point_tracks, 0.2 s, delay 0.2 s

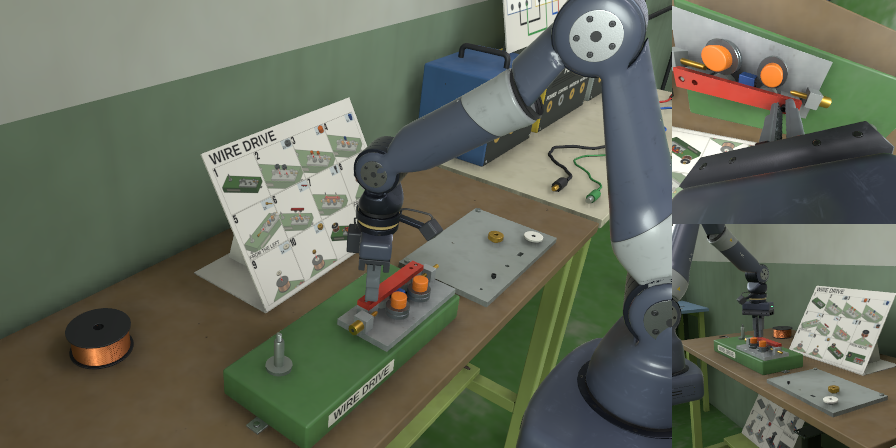R 59 108 1053, -4 87 50, -10 49 -87, 9. Base. Camera 719, 4 -87 -49
0: (376.6, 225.4, 0.993)
1: (371.6, 284.3, 1.065)
2: (370.6, 294.5, 1.040)
base: (0.000, 0.000, 0.000)

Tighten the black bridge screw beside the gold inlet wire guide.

0: (376.6, 225.7, 0.993)
1: (372.2, 286.0, 1.062)
2: (370.1, 293.2, 1.044)
